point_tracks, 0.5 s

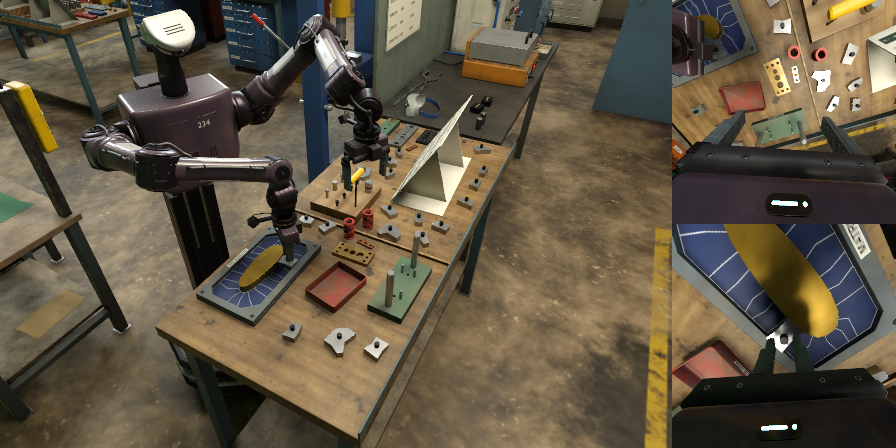R -140 88 1329, 2 77 63, -39 -58 72, 24. L 79 -124 1219, 2 77 63, 82 -37 44, 110. Base. Camera 1826, -2 -77 -63
0: (283.8, 221.2, 1.253)
1: (289.8, 257.5, 1.313)
2: (285.1, 248.1, 1.345)
10: (365.6, 137.5, 1.143)
11: (382.9, 169.4, 1.247)
12: (344.9, 185.2, 1.191)
base: (0.000, 0.000, 0.000)

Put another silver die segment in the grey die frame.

0: (281.7, 228.8, 1.166)
1: (289.8, 267.3, 1.226)
2: (284.4, 256.3, 1.260)
10: (365.5, 137.4, 1.143)
11: (382.8, 169.3, 1.247)
12: (344.8, 185.1, 1.190)
